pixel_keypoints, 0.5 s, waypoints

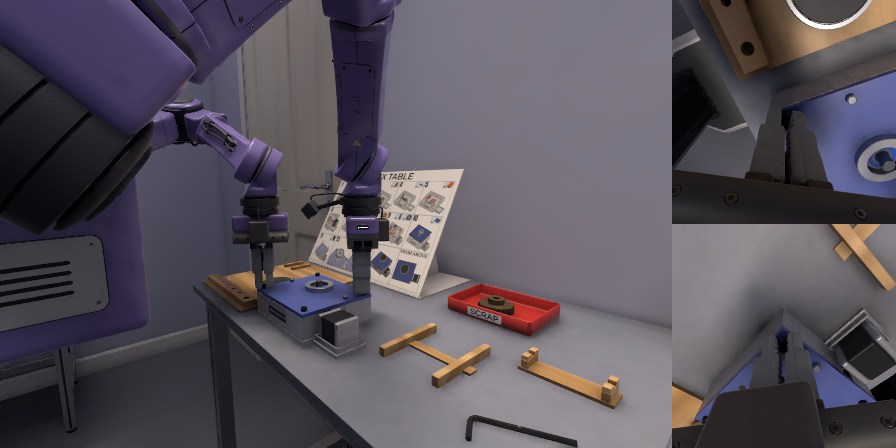R 44 105 577, 2 99 14, -1 14 -99, 9. L -132 103 616, 2 99 14, 100 -3 9, 8. Base. Camera 253, -2 -99 -14

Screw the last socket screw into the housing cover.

R524486501531588480520590522 L425487501428585483427580518 B500500500
